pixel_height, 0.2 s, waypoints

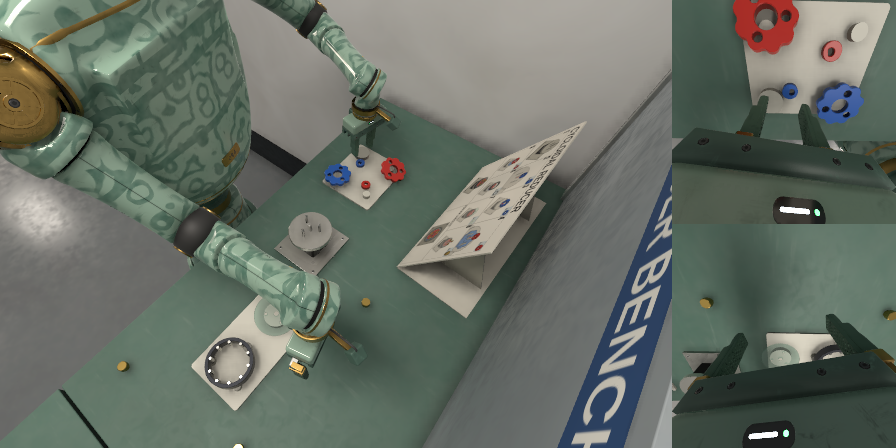R -40 694 177, 0 100 0, -41 0 -91, 110. L 68 739 722, 0 100 0, -77 0 -63, 43. Base. Camera 806, -1 84 54, 100 1 0

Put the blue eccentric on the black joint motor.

R316341113 L361153054499530500500
